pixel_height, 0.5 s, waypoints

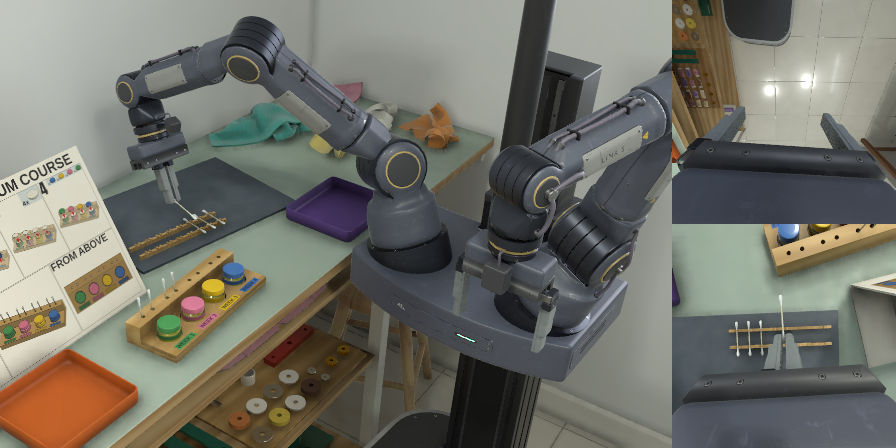R -286 872 1513, 29 91 -29, -66 -2 -75, 4. L 258 713 932, 0 100 0, 79 0 -61, 110. Base. Camera 977, 3 52 85, 100 -5 0

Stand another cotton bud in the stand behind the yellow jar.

R177209125538491552496 L498322264
